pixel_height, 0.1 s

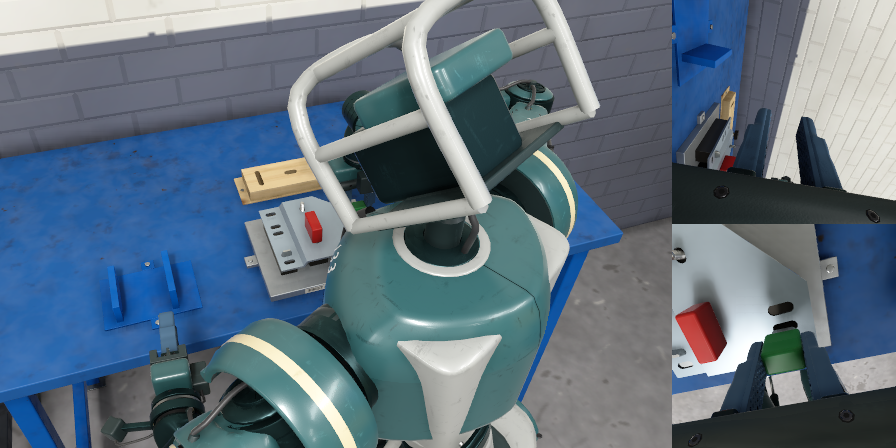R 64 798 862, -1 100 0, 95 1 32, 31. L -217 757 558, -26 -1 96, 1 -100 -1, 24. Base. Camera 920, 2 70 72, 100 -3 0

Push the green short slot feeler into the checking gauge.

R356211119500500500469 L167327163 B500500500
